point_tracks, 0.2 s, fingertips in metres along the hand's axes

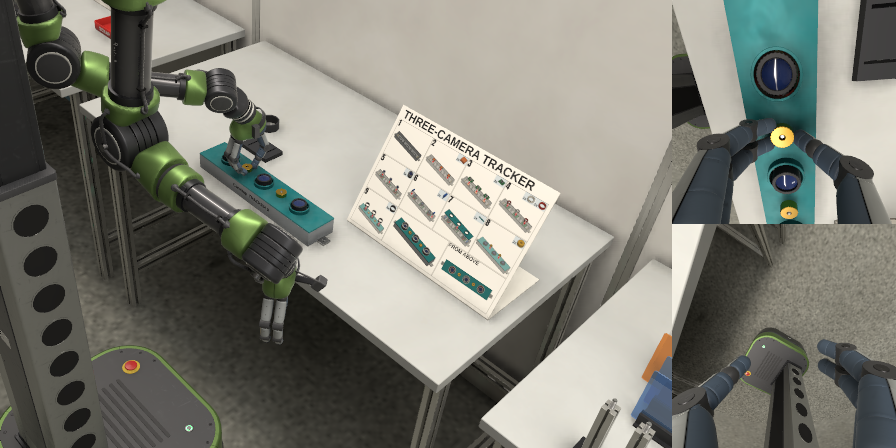R -108 175 1386, -8 77 63, -15 62 -77, 73, tips 0 -46 145, 12 44 147, -12 45 146. L -214 -142 1822, -8 77 63, 81 -32 49, 18, tips 0 18 145, 12 -17 146, -12 -17 146. Base. Camera 1123, 8 -77 -63
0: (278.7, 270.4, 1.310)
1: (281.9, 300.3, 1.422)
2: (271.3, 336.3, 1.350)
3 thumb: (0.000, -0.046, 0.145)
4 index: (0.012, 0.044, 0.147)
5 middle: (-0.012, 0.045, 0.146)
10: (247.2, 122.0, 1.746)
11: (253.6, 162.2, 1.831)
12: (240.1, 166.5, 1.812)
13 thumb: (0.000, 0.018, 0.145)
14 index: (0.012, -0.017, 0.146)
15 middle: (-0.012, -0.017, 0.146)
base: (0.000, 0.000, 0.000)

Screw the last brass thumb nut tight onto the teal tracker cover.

0: (278.7, 270.3, 1.310)
1: (281.9, 300.3, 1.422)
2: (271.4, 336.2, 1.350)
3 thumb: (0.000, -0.045, 0.145)
10: (246.9, 121.8, 1.746)
11: (251.9, 160.4, 1.835)
12: (241.3, 168.0, 1.807)
13 thumb: (0.000, 0.020, 0.145)
14 index: (0.012, -0.020, 0.146)
15 middle: (-0.012, -0.019, 0.146)
